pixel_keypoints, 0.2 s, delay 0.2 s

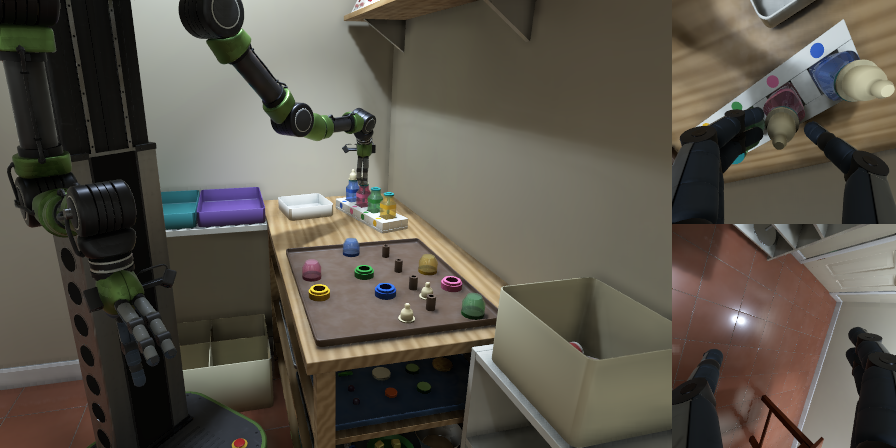R -269 201 654, 46 86 -24, 50 -47 -73, 126, tips 0 -75 146, 12 74 147, -12 74 147. L 108 -174 1766, -1 96 27, 20 -27 94, 42, tips 0 30 145, 12 -29 147, -12 -29 147. Base. Camera 1350, 0 -95 -32

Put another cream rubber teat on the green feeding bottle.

R284597500i500500500m500500500 L528367485529413483527416489t500500500i500499500m500499500 B500500500
